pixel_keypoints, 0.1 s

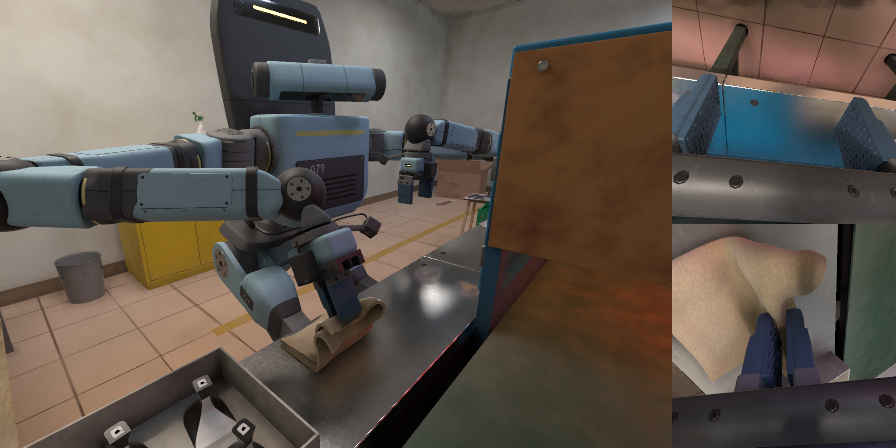R 11 118 453, 37 93 -8, 63 -31 -71, 8. L 216 -76 881, 1 96 29, 68 -21 70, 94. Camera 1060, -1 -96 -29

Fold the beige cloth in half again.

R460515557491627528501621537 L581389500
